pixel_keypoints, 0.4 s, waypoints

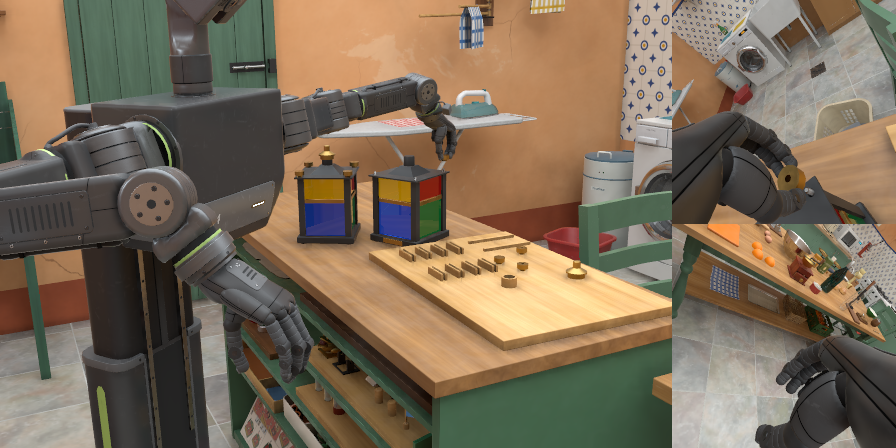R -71 145 789, 3 96 26, 98 2 -17, 40, tips 13 13 104, 18 66 105, 3 66 106, -10 66 102, -23 68 92. L 278 -176 1945, 3 97 26, -66 22 -72, 17, tips 12 -24 104, 19 -54 105, 5 -54 105, -9 -36 47, -18 -35 43. Base. Camera 572, -3 -96 -26

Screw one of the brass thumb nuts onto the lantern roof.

R424542500401704500461708499t500500500i500500500m500500500r500501500l500500500 L606335503603406506608403500t501486496i499507498m500507497r500500500l500500500 B500500500
